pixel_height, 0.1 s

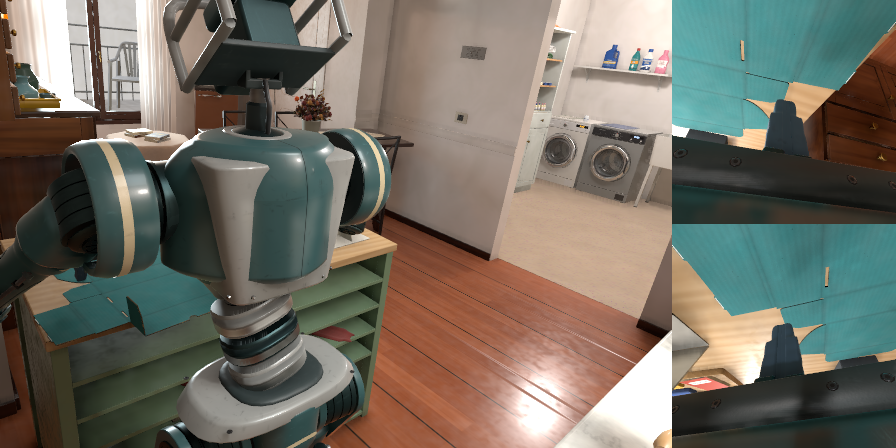R -284 565 1257, -33 89 31, -69 0 -73, 0. L -542 564 987, -33 89 31, -68 0 -73, 0. Base. Camera 663, 4 36 93, 99 -10 0

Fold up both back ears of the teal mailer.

R214234091499500499500 L061270091499500499500
